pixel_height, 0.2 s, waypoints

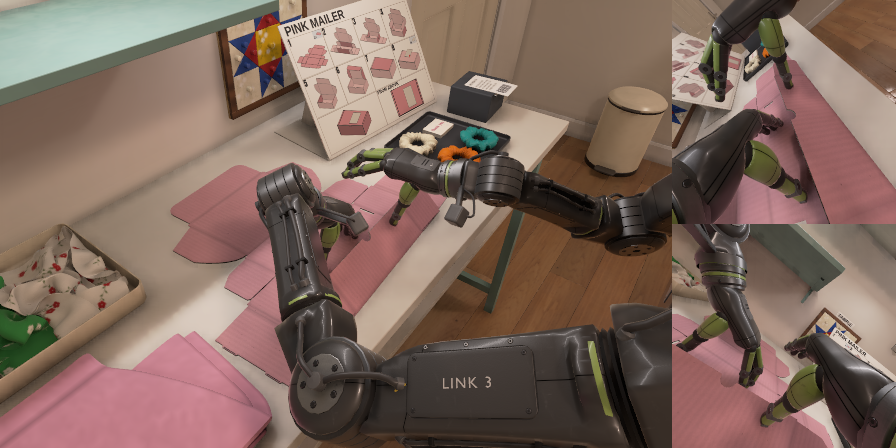R 65 511 693, -53 79 30, -69 -61 39, 96, tips 15 -13 123, 21 106 124, 4 106 125, -13 107 122, -28 104 102. L 1 581 622, 1 100 3, -51 3 -86, 96, tips 15 13 123, 21 -106 124, 4 -108 125, -12 -106 122, -28 -104 102. Base. Camera 596, 0 64 77, 100 0 0

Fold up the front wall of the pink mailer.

R390193105501500502500t501504501i500500500m500500500r500500500l500500500 L335255007498499499495t501494502i500500500m501506502r500500500l500500500 B500500500
